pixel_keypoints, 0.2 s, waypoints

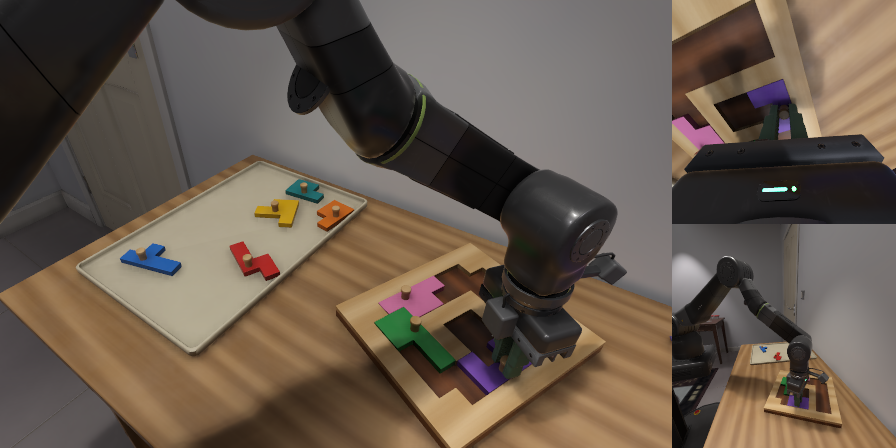R 219 175 542, 2 80 60, 28 58 -77, 14. Base. Camera 513, -2 -80 -60

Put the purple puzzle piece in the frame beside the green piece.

R693605503657677515681728490 B500500500
